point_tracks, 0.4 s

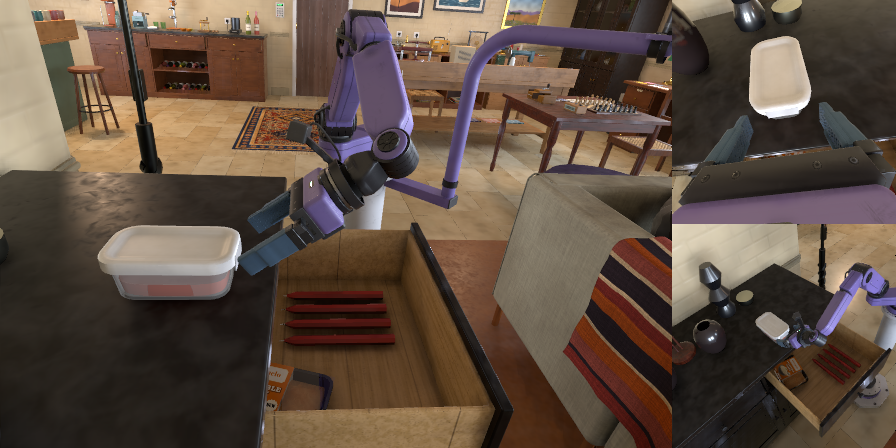R -108 22 539, -84 50 21, -7 -49 87, 94. Camera 594, 6 -88 -48
0: (329.5, 193.1, 0.513)
1: (250.6, 263.3, 0.489)
2: (259.3, 219.0, 0.588)

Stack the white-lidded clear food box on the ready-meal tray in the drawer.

0: (320.5, 232.4, 0.537)
1: (233.3, 287.1, 0.501)
2: (245.3, 239.9, 0.601)
